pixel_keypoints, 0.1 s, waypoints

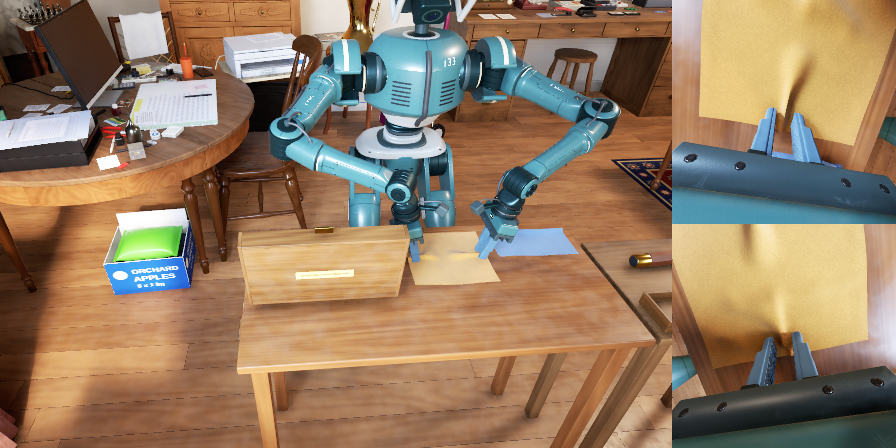R 200 76 1178, 24 78 58, 6 59 -81, 21. L 376 69 1189, -25 79 56, -6 -59 81, 20. Base. Camera 1529, 0 -81 -59

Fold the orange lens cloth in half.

R570491500575540496577550504 L665486501642536496646546505 B500500500
